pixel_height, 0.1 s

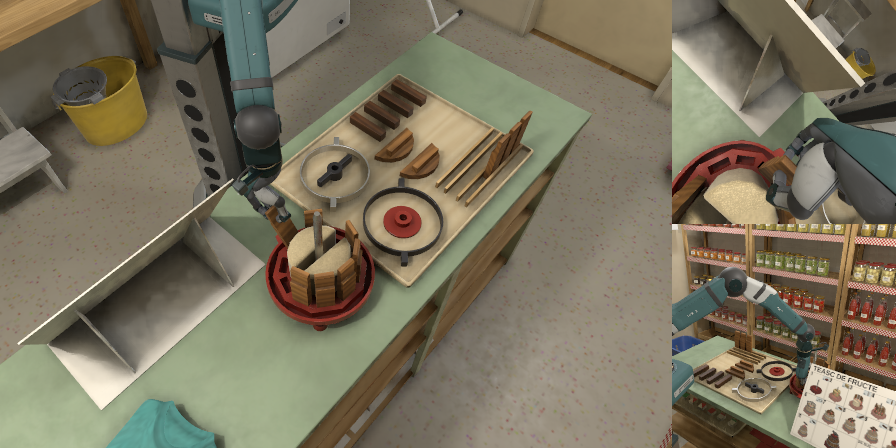R -114 849 582, 46 80 -37, -62 59 52, 7, tips 18 31 106, 18 61 108, 6 45 63. Base. Camera 992, 0 83 56, 100 0 0

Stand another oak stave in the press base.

R280224135500499500493t499503497i501496498m500499500 B500500500
